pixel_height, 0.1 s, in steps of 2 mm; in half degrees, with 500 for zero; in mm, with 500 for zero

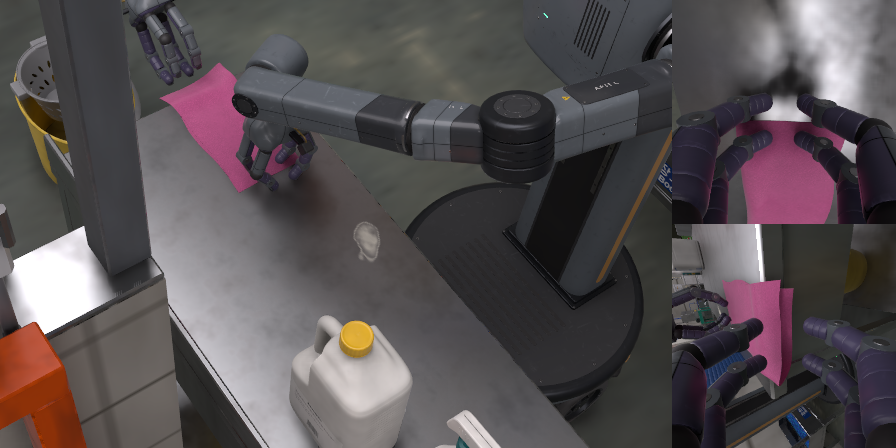R -183 1605 1456, 48 54 -69, -30 84 44, 40, tips 22 -30 176, 22 30 176, -22 30 176, -22 -29 176. L 6 1593 1215, 2 100 -3, -81 0 -58, 24, tips 22 22 176, 22 -21 176, -22 -22 176, -22 21 176. Camera 2453, 6 82 57, 100 -7 0

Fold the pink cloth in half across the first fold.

R180068423500500500501t500500500i500500500m500500500r500500500 L276170428499500500501t500499500i500499500m500498501r500504501
